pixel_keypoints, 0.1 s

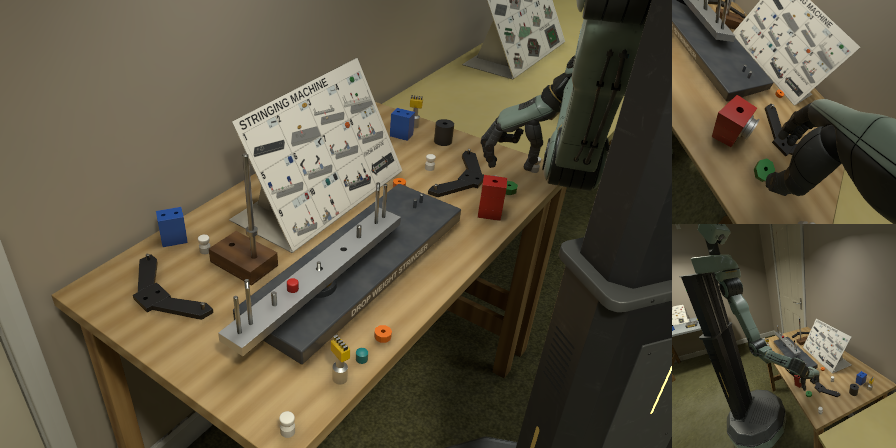R 410 -148 1566, 0 82 58, -95 -17 24, 62, tips 19 16 149, 31 96 150, 8 97 150, -13 49 79. Base. Camera 895, 1 -81 -59

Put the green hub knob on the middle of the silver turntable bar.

R682345505694417506656408507t500500500i500501500m500500500r500500500 B500500500
